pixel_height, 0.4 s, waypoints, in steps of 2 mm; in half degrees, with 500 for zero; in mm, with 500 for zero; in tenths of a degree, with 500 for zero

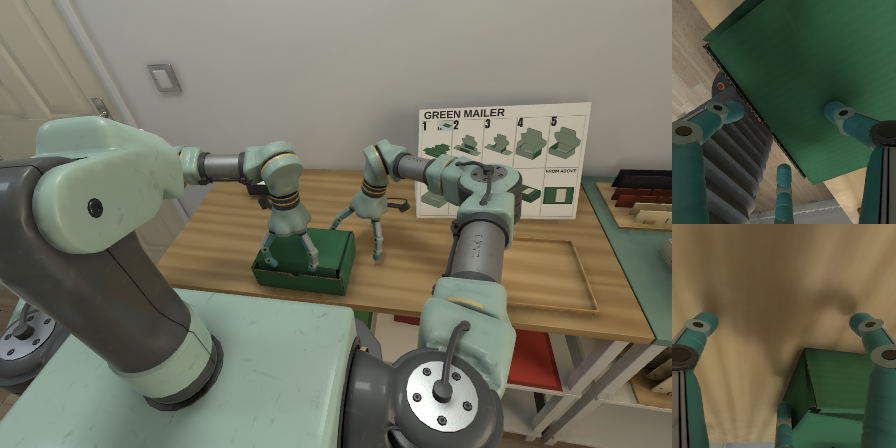R -6 669 655, -25 97 -3, -51 -16 -84, 141, tips 0 -79 147, 68 39 147, -68 39 146. L -161 601 536, -3 99 -13, 23 13 96, 91, tips 0 54 147, 46 -27 147, -46 -26 147. Base. Camera 1506, -8 69 72, 99 11 0

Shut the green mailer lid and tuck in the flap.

R360234419500500500501t500500500i500500500m500500500 L297253449483500503476t500486500i489507500m511507500 B500500500
